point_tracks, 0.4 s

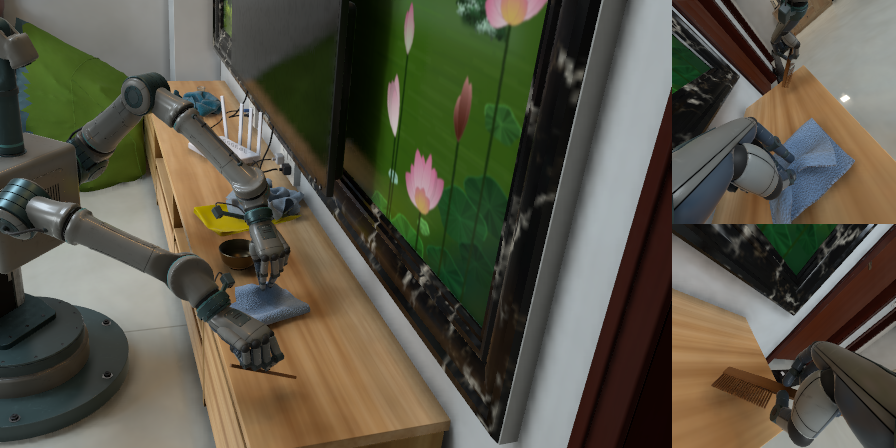R -133 269 1274, 18 94 27, 85 -1 -53, 0, tips 18 36 105, 19 58 104, 7 32 70, -8 29 64, -17 30 57. L -164 132 1602, -5 92 38, -51 -35 79, 1, tips 15 -40 123, 24 -60 122, 1 -52 124, -8 -29 64, -17 -31 56. Camera 1256, 8 -90 -44
0: (247.0, 311.6, 1.241)
1: (257.1, 371.5, 1.279)
2: (265.9, 372.6, 1.269)
3: (0.018, 0.036, 0.105)
4: (0.019, 0.058, 0.104)
5: (0.007, 0.032, 0.070)
6: (-0.008, 0.029, 0.064)
7: (-0.017, 0.030, 0.057)
10: (263.3, 232.8, 1.556)
11: (260.8, 279.4, 1.610)
12: (264.8, 283.3, 1.593)
13: (0.015, -0.040, 0.123)
14: (0.024, -0.060, 0.122)
15: (0.001, -0.052, 0.124)
16: (-0.008, -0.029, 0.064)
17: (-0.017, -0.031, 0.056)

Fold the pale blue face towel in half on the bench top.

0: (247.0, 311.5, 1.241)
1: (257.1, 371.4, 1.279)
2: (265.9, 372.6, 1.269)
3: (0.017, 0.040, 0.100)
4: (0.021, 0.051, 0.100)
5: (0.007, 0.032, 0.071)
6: (-0.008, 0.029, 0.063)
7: (-0.016, 0.031, 0.058)
10: (260.9, 225.8, 1.509)
11: (266.3, 274.1, 1.563)
12: (270.1, 277.3, 1.547)
13: (0.017, -0.060, 0.113)
14: (0.022, -0.054, 0.121)
15: (0.005, -0.040, 0.118)
16: (-0.008, -0.029, 0.063)
17: (-0.016, -0.031, 0.057)
